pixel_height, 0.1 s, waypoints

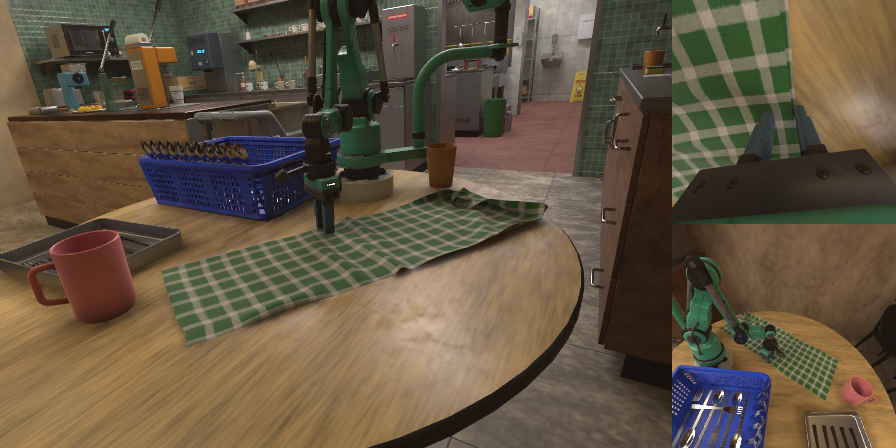R -41 263 680, 0 100 0, -47 0 88, 22. Camera 278, -3 36 93, 100 8 0

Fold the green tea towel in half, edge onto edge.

R324224013500500499496
